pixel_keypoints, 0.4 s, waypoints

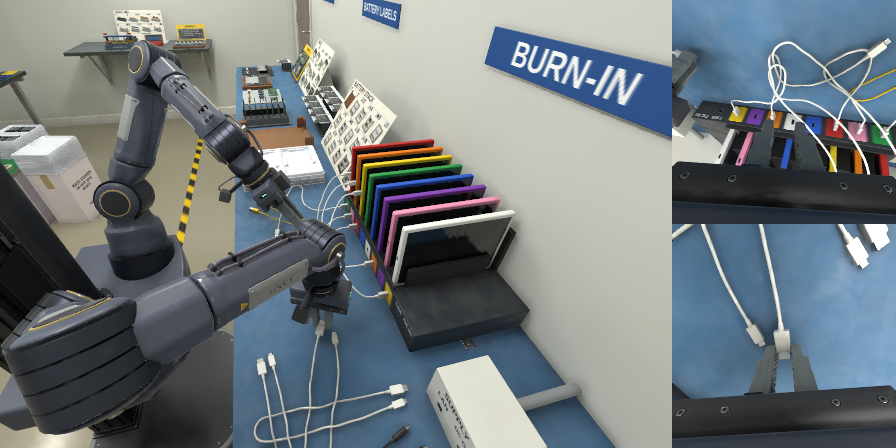R -29 205 651, -1 77 64, -97 -16 18, 15. L -92 -12 728, 57 69 45, -7 -50 86, 22. Base. Camera 607, 1 -77 -64

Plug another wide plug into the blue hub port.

R488583491493640494480634493 L426434500461485500460497500
